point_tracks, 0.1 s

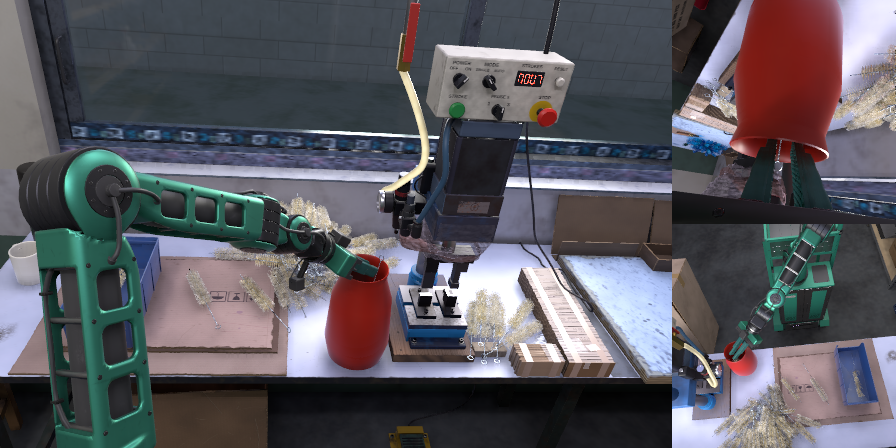R 71 99 1172, 58 29 76, -62 -45 64, 18. Camera 929, 8 -85 -52
0: (335.6, 253.9, 1.080)
1: (372.0, 271.3, 1.159)
2: (360.9, 262.7, 1.184)

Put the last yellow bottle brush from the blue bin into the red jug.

0: (330.3, 248.9, 1.063)
1: (367.7, 266.8, 1.142)
2: (356.5, 258.2, 1.166)
